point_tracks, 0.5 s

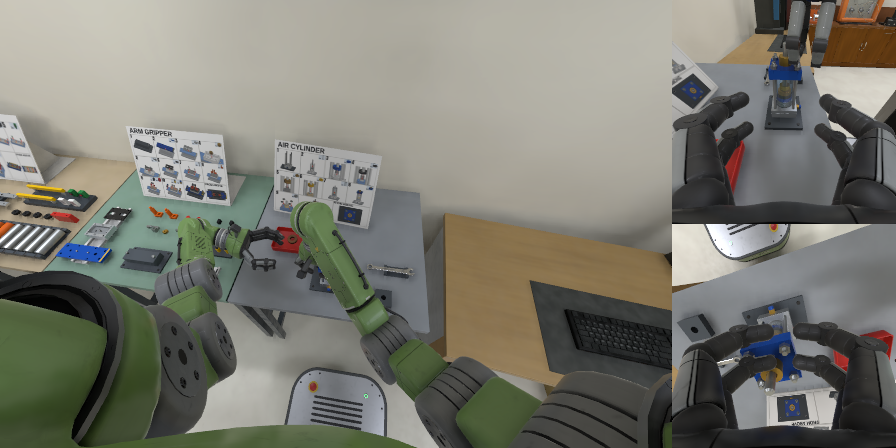R -52 139 744, 0 59 81, -92 -31 23, 17, tips 18 -16 131, 18 16 131, -18 16 130, -18 -16 131. L -193 88 783, 96 26 13, -14 80 -58, 72, tips 18 44 147, 18 -44 147, -18 -43 147, -18 44 146. Base. Camera 846, 0 -59 -81
0: (315.3, 248.7, 0.647)
1: (323.5, 270.8, 0.739)
2: (312.6, 266.5, 0.748)
3: (0.018, -0.016, 0.131)
4: (0.018, 0.016, 0.131)
5: (-0.018, 0.016, 0.130)
6: (-0.018, -0.016, 0.131)
10: (237.0, 241.0, 0.767)
11: (270.5, 263.5, 0.756)
12: (278.7, 238.5, 0.809)
13: (0.018, 0.044, 0.147)
14: (0.018, -0.044, 0.147)
15: (-0.018, -0.043, 0.147)
16: (-0.018, 0.044, 0.146)
base: (0.000, 0.000, 0.000)

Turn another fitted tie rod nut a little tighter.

0: (315.7, 249.7, 0.651)
1: (323.5, 271.5, 0.744)
2: (312.7, 267.1, 0.752)
5: (-0.018, 0.017, 0.130)
10: (237.0, 241.1, 0.767)
11: (270.5, 263.5, 0.756)
12: (278.8, 238.6, 0.809)
15: (-0.018, -0.044, 0.147)
16: (-0.018, 0.044, 0.147)
